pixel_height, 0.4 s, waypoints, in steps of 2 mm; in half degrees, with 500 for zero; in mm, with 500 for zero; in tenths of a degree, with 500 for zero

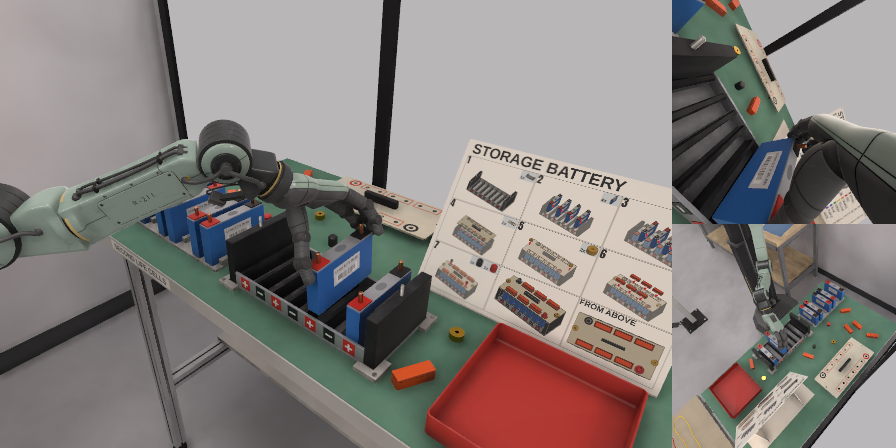R 13 425 647, 44 86 -24, 60 -8 80, 115, tips 20 -23 141, 29 138 141, 6 138 143, -16 130 143. Base. Camera 1414, 1 49 87, 100 -2 0

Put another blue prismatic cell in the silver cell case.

R337253493502500498500t498529506i496478506m501486503r500499500
